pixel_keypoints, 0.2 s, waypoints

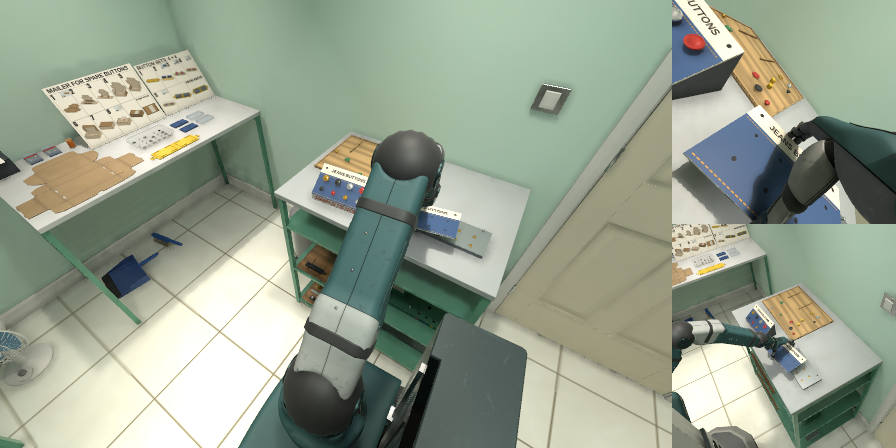R 272 -29 984, 8 70 71, 37 -68 63, 96, tips 16 -21 118, 21 115 119, 4 114 122. Base. Head -60 46. Camera 748, 0 -70 -72

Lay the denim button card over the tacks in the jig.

R597445499587505500595471498t499513504i501491504m500494501 B500500500
